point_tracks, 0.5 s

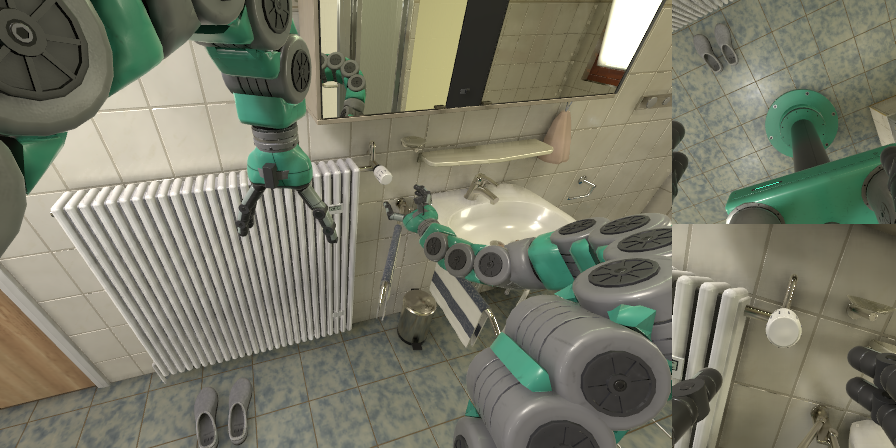R 200 -77 905, -27 -58 77, 91 -42 0, 84, tips 0 -51 146, 12 50 147, -12 50 147. L -80 9 497, 0 80 60, 98 12 -15, 126, tips 0 75 145, 12 -74 147, -12 -74 147. Camera 1506, 0 -80 -60
0: (421.1, 220.1, 0.812)
1: (385.9, 204.5, 0.905)
2: (417.4, 190.1, 0.905)
3: (0.000, -0.051, 0.146)
4: (0.012, 0.050, 0.147)
5: (-0.012, 0.050, 0.147)
10: (278.2, 161.5, 0.425)
11: (329.7, 234.0, 0.486)
12: (245.0, 223.5, 0.508)
13: (0.000, 0.075, 0.145)
14: (0.012, -0.074, 0.147)
15: (-0.012, -0.074, 0.147)

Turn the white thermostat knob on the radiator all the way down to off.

done
